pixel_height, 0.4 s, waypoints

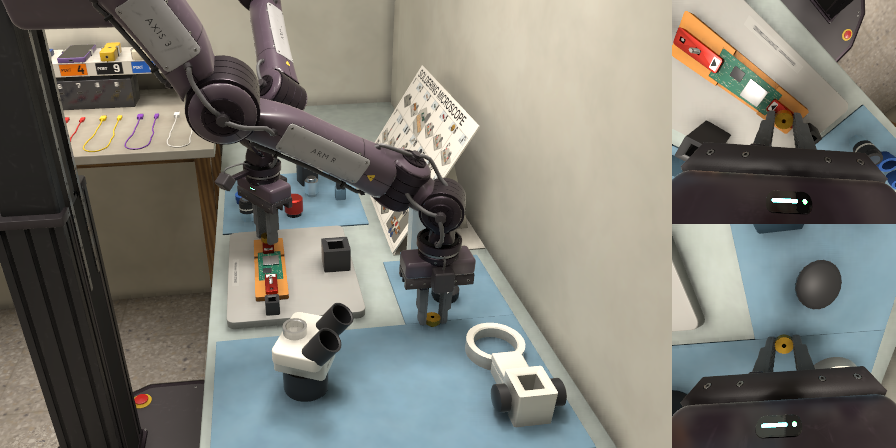R 156 638 819, 0 100 0, 99 0 13, 24. L -139 603 1031, 0 100 0, -67 0 74, 25. Base. Camera 655, 0 49 87, 100 1 0

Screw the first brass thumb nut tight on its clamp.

R432315017500500500488 L266233053500509500494 B500500500
